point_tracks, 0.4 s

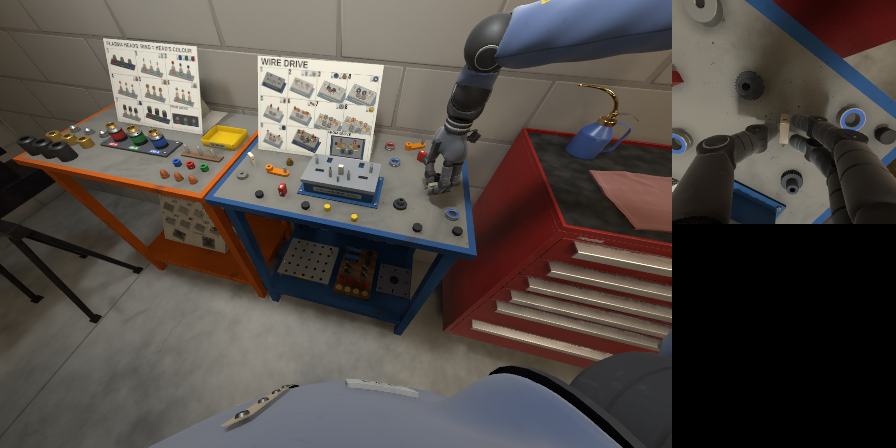R 296 -122 735, 0 63 78, 27 75 -61, 14, tips 0 -19 176, 15 17 178, -15 18 178. Base. Camera 536, 0 -63 -77
0: (446.9, 148.2, 0.642)
1: (430.0, 179.1, 0.746)
2: (435.8, 186.5, 0.725)
3: (0.000, -0.019, 0.176)
4: (0.015, 0.017, 0.178)
5: (-0.015, 0.018, 0.178)
base: (0.000, 0.000, 0.000)

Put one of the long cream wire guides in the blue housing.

0: (446.9, 148.2, 0.642)
1: (431.2, 180.6, 0.742)
2: (434.6, 184.9, 0.729)
3: (0.000, -0.010, 0.174)
4: (0.015, 0.010, 0.177)
5: (-0.015, 0.011, 0.176)
